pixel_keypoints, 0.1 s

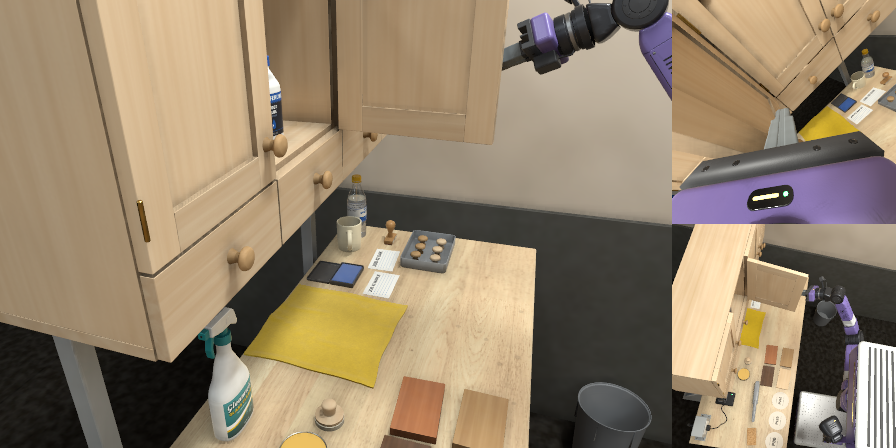R 249 -273 931, -79 21 57, 60 9 80, 0. Camera 1722, -2 -90 -44

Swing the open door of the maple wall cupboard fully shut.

R703233480630271480637277485
